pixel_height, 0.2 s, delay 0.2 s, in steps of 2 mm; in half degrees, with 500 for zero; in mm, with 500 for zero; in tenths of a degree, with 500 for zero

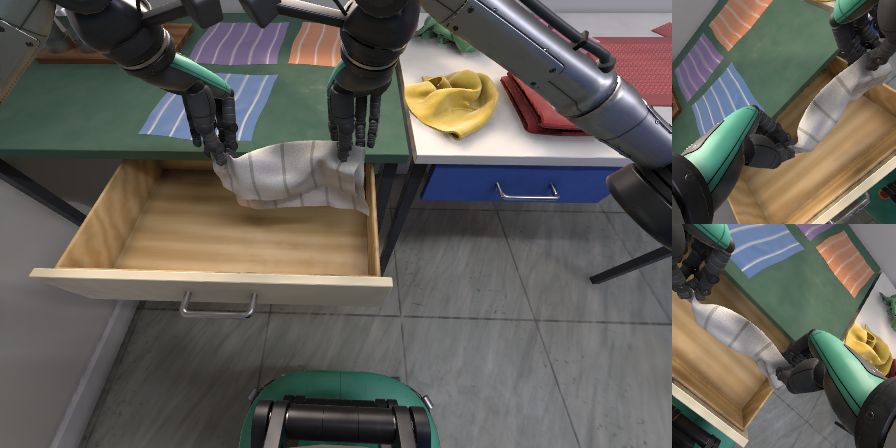R 8 274 291, 0 94 -34, -17 34 93, 0, tips 17 45 122, 21 58 126, 4 55 125, -12 50 122, -27 52 109. L -171 275 296, -1 94 -35, -24 -34 -91, 0, tips 16 -37 126, 23 -51 126, 4 -51 127, -12 -47 122, -28 -49 109. Base. Camera 1152, -1 85 52, 100 1 0

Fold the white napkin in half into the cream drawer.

R357123447500500500500t501515493i499485494m500493497r500500500l500500500 L238122448500500500500t502472488i496516493m501508496r500500500l500500500 B500500500
